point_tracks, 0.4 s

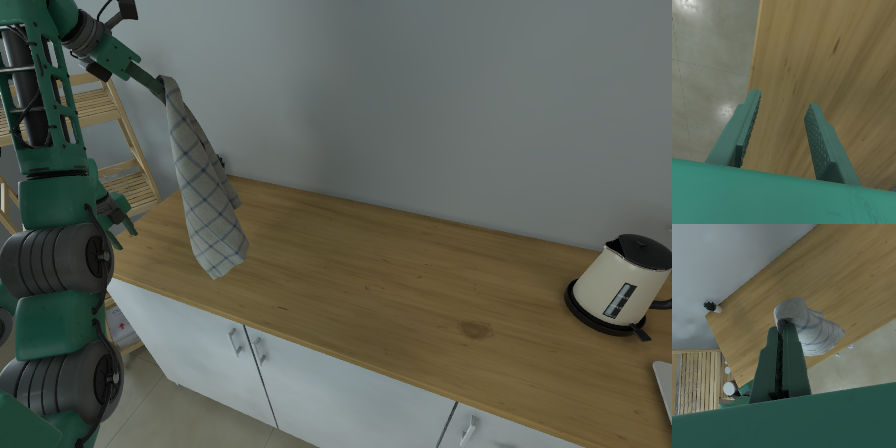R -343 -262 677, 38 24 89, 74 50 -45, 2. L -616 50 1012, 6 71 70, 35 -67 65, 48. Base. Camera 1655, -3 -77 -63
0: (100.5, 47.2, 0.570)
1: (157.7, 88.0, 0.682)
2: (163.6, 91.6, 0.672)
10: (104.2, 209.8, 0.928)
11: (134.2, 231.8, 1.035)
12: (116.8, 248.2, 0.990)
base: (0.000, 0.000, 0.000)

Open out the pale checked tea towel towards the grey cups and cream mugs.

0: (87.7, 50.7, 0.577)
1: (153.0, 90.4, 0.681)
2: (157.9, 90.8, 0.670)
